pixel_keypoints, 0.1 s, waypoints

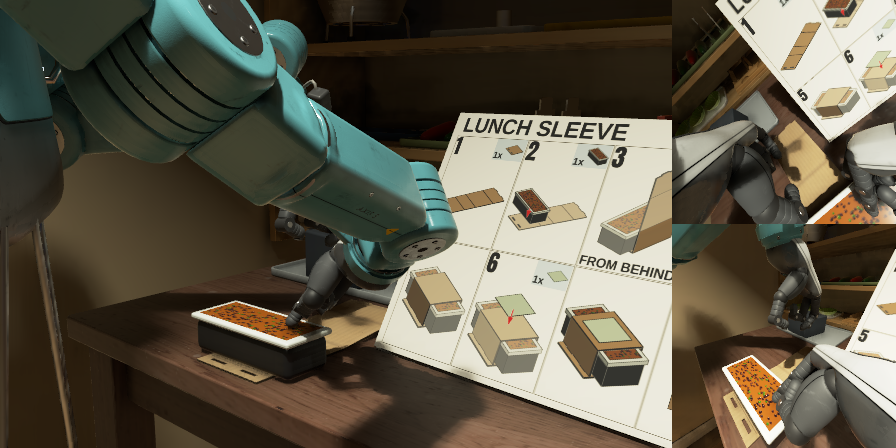R -42 101 807, -62 72 31, 25 -20 95, 0, tips 21 44 80, 17 47 124, 6 44 74. L -28 26 890, -20 98 -4, -64 -16 -75, 26, tips 17 -19 107, 16 -75 107, 7 -43 75. Base. Camera 310, -1 -98 -19

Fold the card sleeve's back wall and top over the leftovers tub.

R529532502456658501462649501t500500500i495524504m500500500 L519407527489549529511556525t500501500i500500500m500500500 B500500500
